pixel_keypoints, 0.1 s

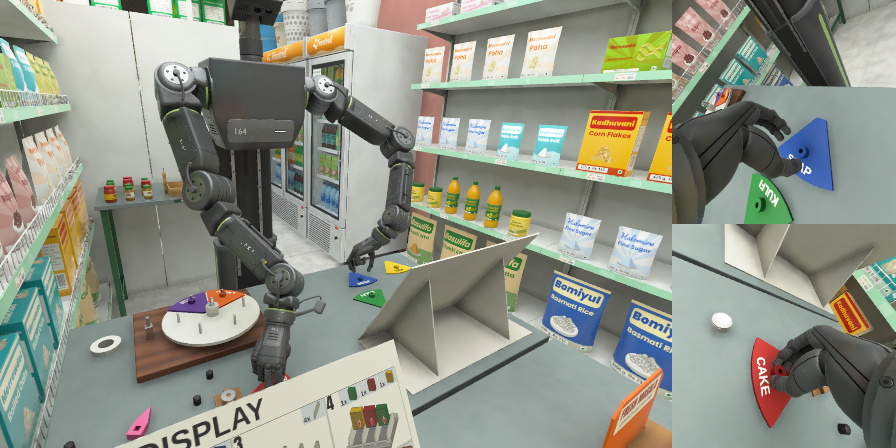R -115 318 680, -3 95 32, -16 31 -94, 11, tips 13 26 104, 20 48 105, 6 50 105, -8 34 54, -18 33 49. L 83 144 1114, -3 95 32, 100 3 1, 35, tips 13 -15 105, 20 -64 105, 5 -63 105, -8 -34 55, -18 -33 50. Base. Camera 540, 3 -95 -32

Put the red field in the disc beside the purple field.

R440659499443730492440741507t501507498i499495499m499496499r500500499l501500499 L526513500534565500514564500t500500500i500500500m500500500r500500500l501500499 B500500500
